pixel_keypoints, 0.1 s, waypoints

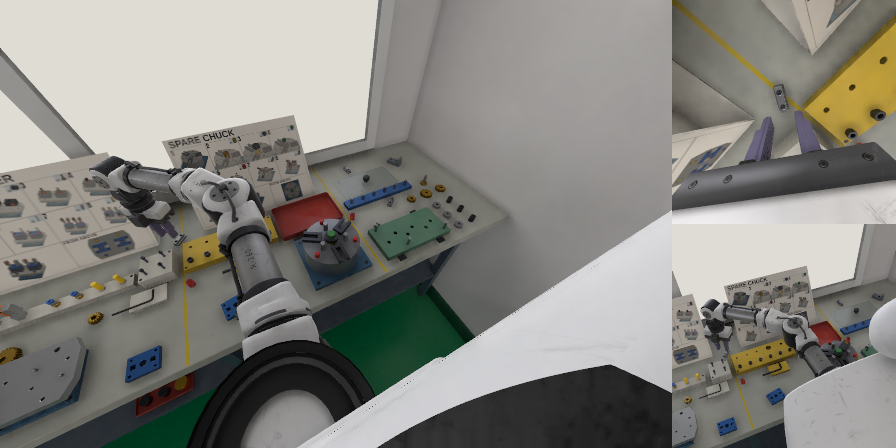R -528 28 702, 0 66 75, 99 12 -10, 30. Base. Head -26 49. Camera 1458, 0 -66 -75

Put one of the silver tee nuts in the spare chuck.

R308472504324511504341514503 B499500500 E501500
